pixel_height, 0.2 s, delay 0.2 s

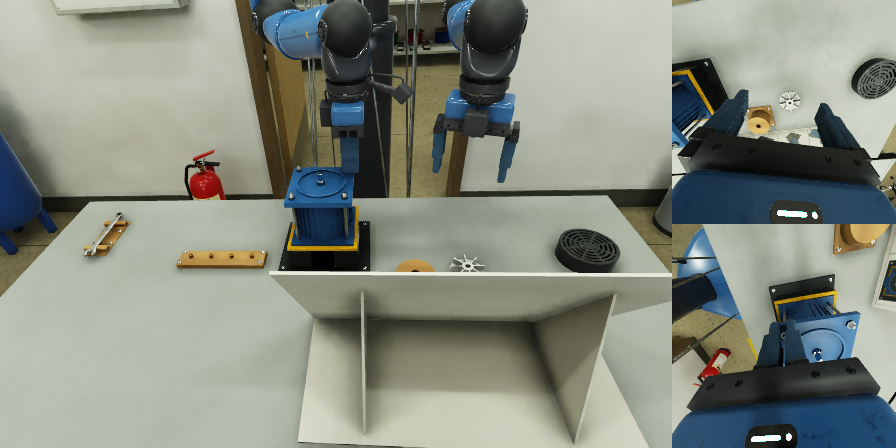R 4 361 618, 0 100 0, -6 0 -100, 10. L 202 355 574, 0 100 0, 92 0 -38, 94. Camera 525, -4 63 78, 100 6 0

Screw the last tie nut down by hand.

R350164164500545499499 L468167169
